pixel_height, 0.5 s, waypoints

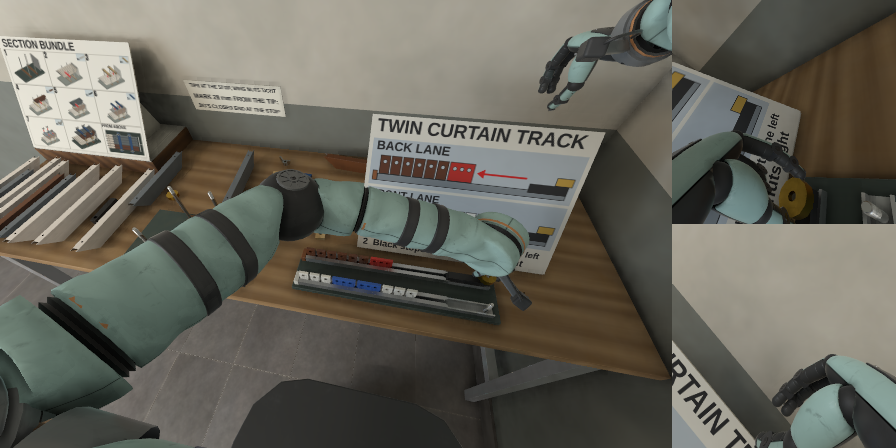R 337 210 424, 2 98 20, 10 -21 97, 26, tips 13 20 105, 18 58 106, 4 59 105. L 301 496 255, 0 100 -1, -83 -1 -55, 7, tips -4 -25 105, 28 -52 106, 6 -38 58. Base. Head 12 46. Camera 549, -2 78 62, 100 2 0

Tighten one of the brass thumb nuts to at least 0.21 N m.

R550093339500500500501t500500500i500500500m500500500 L488274053500500500513t516508500i484492500m500500499 E501500
